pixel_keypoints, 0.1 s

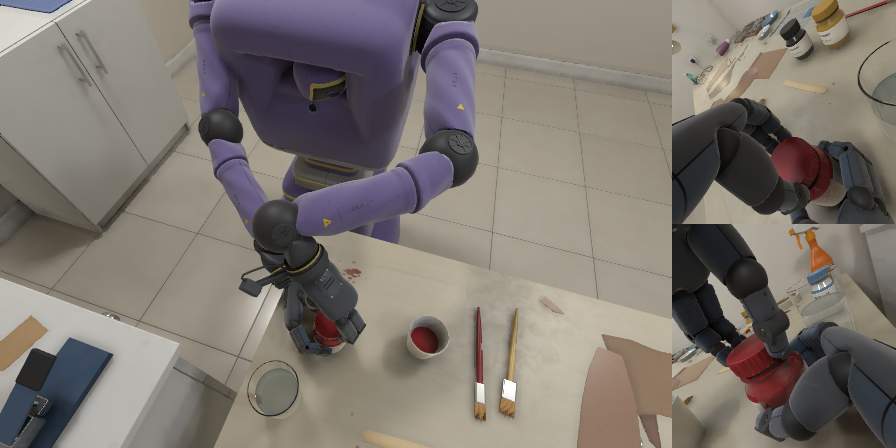R -8 193 611, 85 52 7, -42 75 -51, 52, tips 17 7 105, 26 75 106, 7 75 106. L -8 160 565, 0 56 83, -81 -49 33, 44, tips 16 -10 106, 26 -70 107, 7 -70 107. Camera 649, 0 -56 -83

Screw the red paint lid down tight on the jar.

R437608501501637495487680508t500531494i500478495m500488498 L494599498483629495507655503t503469492i500521494m500512497
